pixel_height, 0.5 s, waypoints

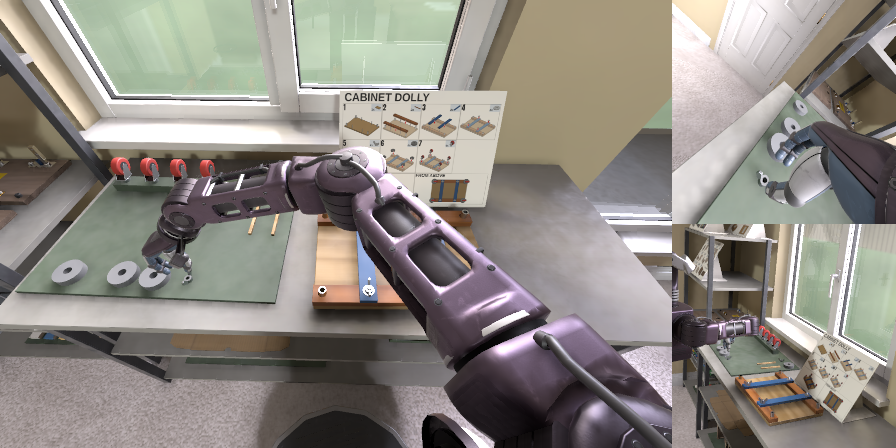R -324 476 293, 1 100 1, -100 0 5, 28, tips 12 19 104, 20 59 105, 5 60 105, -8 33 55, -18 32 50. Base. Head -15 49. Camera 558, 0 76 65, 100 0 0

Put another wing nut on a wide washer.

R176268084500500500501t500499500m500499499r500500500l500500500 B529507500 E501500
